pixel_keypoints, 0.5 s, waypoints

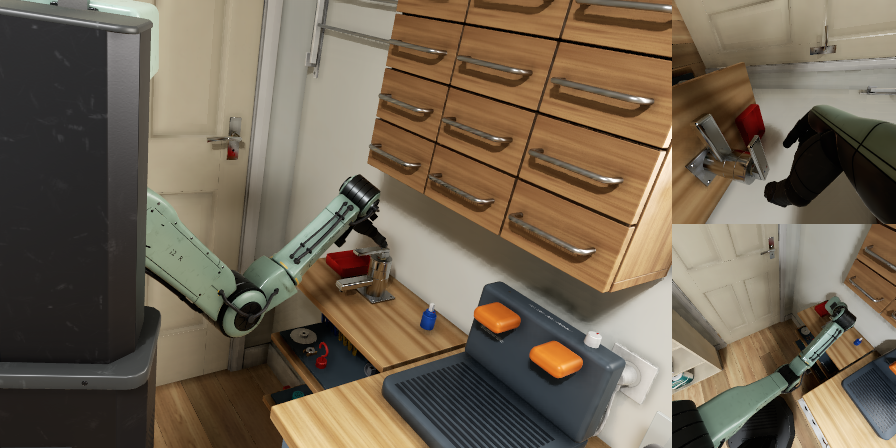R 91 28 1334, 52 53 66, -53 -41 74, 43, tips 20 13 149, 20 98 150, 8 53 90, -13 49 80. Base. Camera 701, 16 -91 -38

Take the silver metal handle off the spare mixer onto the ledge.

R513480505544525505529510504t500501500i500499500m500500500r499500500 B500500500
